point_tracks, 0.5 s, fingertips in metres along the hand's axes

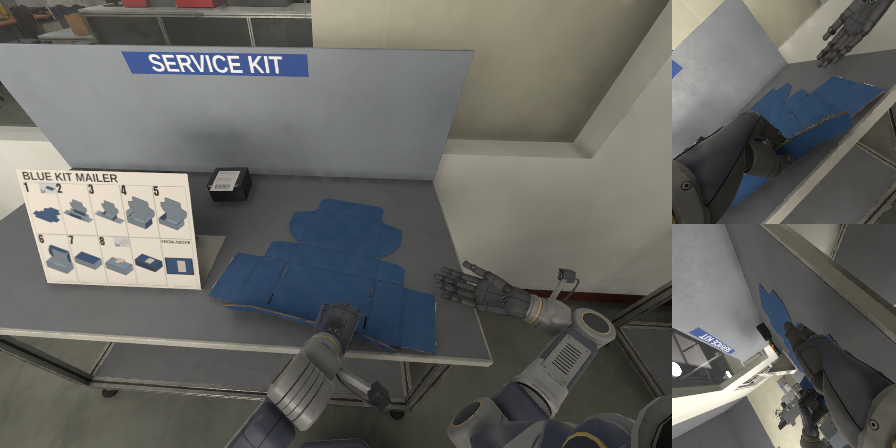R 287 100 589, -81 -55 -21, -35 15 93, 29, tips 55 104 74, 27 143 97, 4 154 102, -17 143 100, -39 120 88. L 27 234 580, 10 50 86, -34 83 -44, 0, tips 16 -40 124, 21 -52 126, 4 -52 124, -12 -50 121, -26 -49 109. Base. Camera 1475, 0 -71 -71
0: (502.2, 295.4, 0.615)
1: (474.8, 268.6, 0.567)
2: (456.8, 268.5, 0.612)
3 thumb: (0.055, 0.104, 0.074)
4 index: (0.027, 0.143, 0.097)
5 middle: (0.004, 0.154, 0.102)
6 ring: (-0.017, 0.143, 0.100)
7 little: (-0.039, 0.120, 0.088)
10: (343.5, 320.3, 0.477)
11: (345.9, 335.6, 0.575)
12: (348.9, 326.3, 0.584)
13 thumb: (0.016, -0.040, 0.124)
14 index: (0.021, -0.052, 0.126)
15 middle: (0.004, -0.052, 0.124)
16 ring: (-0.012, -0.050, 0.121)
17 little: (-0.026, -0.049, 0.109)
base: (0.000, 0.000, 0.000)

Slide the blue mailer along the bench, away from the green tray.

0: (502.2, 295.5, 0.615)
1: (474.9, 268.6, 0.567)
2: (456.9, 268.5, 0.612)
5 middle: (0.004, 0.153, 0.102)
6 ring: (-0.018, 0.145, 0.097)
7 little: (-0.040, 0.123, 0.085)
10: (336.9, 339.5, 0.453)
11: (341.1, 352.2, 0.552)
12: (344.9, 342.5, 0.560)
13 thumb: (0.020, -0.076, 0.104)
14 index: (0.018, -0.027, 0.113)
15 middle: (0.005, -0.045, 0.121)
16 ring: (-0.011, -0.047, 0.120)
17 little: (-0.027, -0.049, 0.109)
